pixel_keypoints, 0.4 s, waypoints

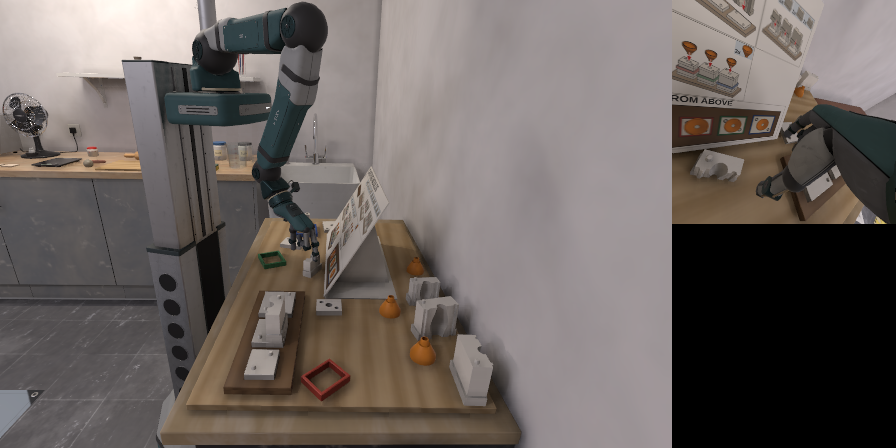R -87 74 961, 5 91 40, 68 26 -68, 53, tips 15 0 125, 15 93 125, 6 44 74. Base. Camera 528, 2 -93 -36

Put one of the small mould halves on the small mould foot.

R470477558461530549483541559t500500500i500500500m500500500 B500500500
